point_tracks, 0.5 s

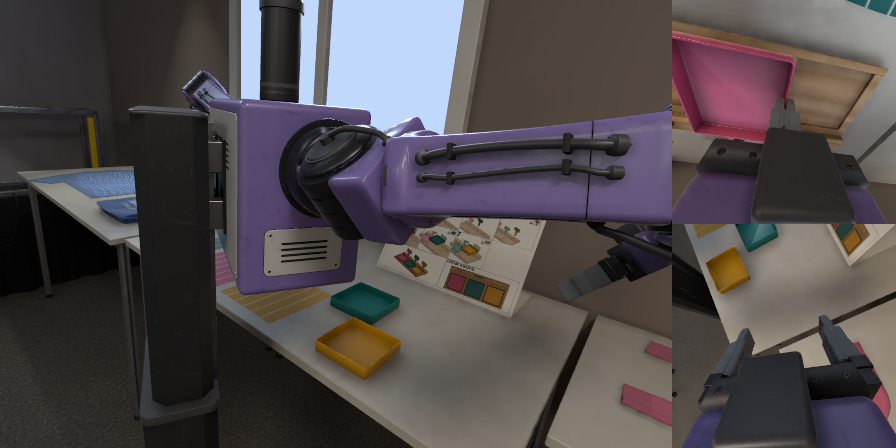R 388 93 579, -41 55 73, 83 -10 54, 94. L -252 -27 1348, -8 96 29, -75 -24 62, 2. Base. Camera 473, 8 -95 -29
0: (665.9, 243.2, 0.492)
1: (566.2, 289.7, 0.548)
2: (600.8, 276.1, 0.610)
10: (266.0, 182.8, 1.313)
11: (263.3, 214.8, 1.355)
12: (267.2, 216.3, 1.341)
base: (0.000, 0.000, 0.000)

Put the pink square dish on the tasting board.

0: (666.1, 243.4, 0.492)
1: (566.3, 289.9, 0.548)
2: (600.9, 276.3, 0.610)
10: (247.2, 178.1, 1.392)
11: (245.3, 208.5, 1.433)
12: (248.6, 209.7, 1.421)
